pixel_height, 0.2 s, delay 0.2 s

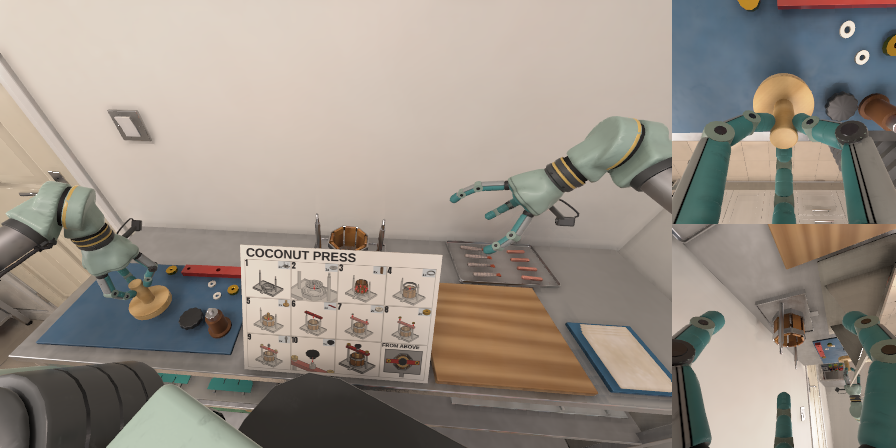R 323 353 430, -50 83 24, -75 -28 -60, 130, tips 0 -73 147, 63 36 147, -63 36 147. L -480 498 359, 0 100 1, 90 0 44, 22, tips 0 19 146, 16 -10 145, -17 -10 146. Base. Head 26 40. Camera 637, 0 65 76, 100 0 0

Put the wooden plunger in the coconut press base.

R479219284500500500499t500500499i500500500m501500500 L164255210500501500485t500489495i486508493m514508493 B500500500
